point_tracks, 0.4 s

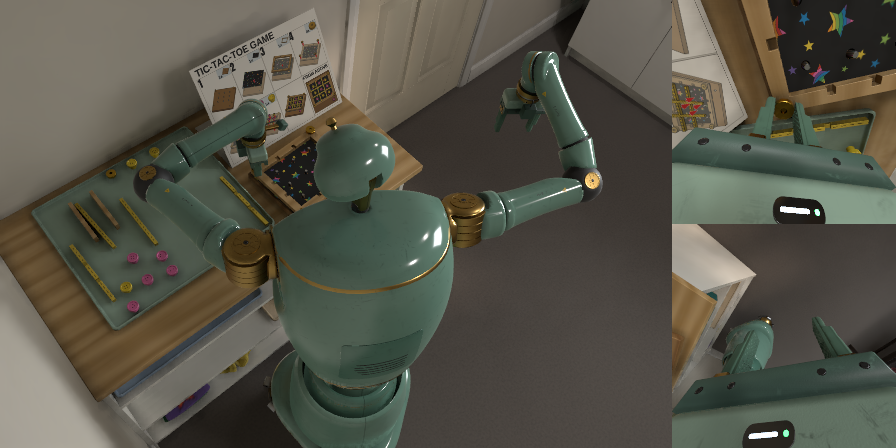R 474 -261 1585, -5 52 85, 100 -2 8, 75. L -221 -157 1649, -5 52 85, 31 82 -48, 25. Base. Camera 1386, 5 -53 -85
0: (527.2, 93.6, 1.483)
1: (495.0, 125.6, 1.581)
2: (529.7, 125.2, 1.589)
10: (252.4, 138.6, 1.547)
11: (257.3, 172.8, 1.638)
12: (253.3, 160.2, 1.660)
base: (0.000, 0.000, 0.000)

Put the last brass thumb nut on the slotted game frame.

0: (527.3, 93.7, 1.482)
1: (495.1, 125.7, 1.581)
2: (529.8, 125.3, 1.588)
10: (252.7, 138.9, 1.547)
11: (256.2, 169.6, 1.644)
12: (254.8, 163.9, 1.654)
